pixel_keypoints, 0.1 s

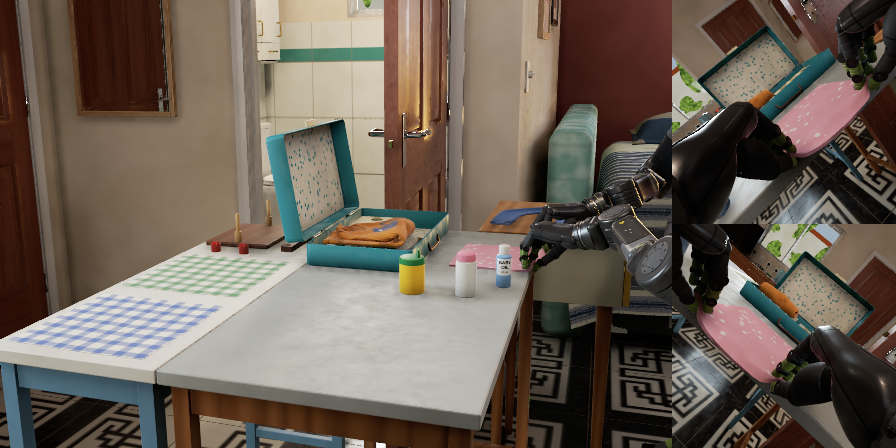R 479 51 1765, -52 83 18, -85 -51 -12, 2, tips 15 35 126, 22 50 126, 3 53 127, -12 47 122, -28 49 110. L 425 83 1625, -38 75 55, 62 64 -45, 0, tips 15 -37 126, 22 -51 126, 3 -51 126, -13 -47 122, -27 -49 109. Base. Camera 460, -2 -98 -22

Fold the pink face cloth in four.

R731467500705532500699528500t501519494i499491497m501494497r500501500l500500500 L724492500698559500691550500t502482494i498510496m501505498r500500500l500499500 B500500500
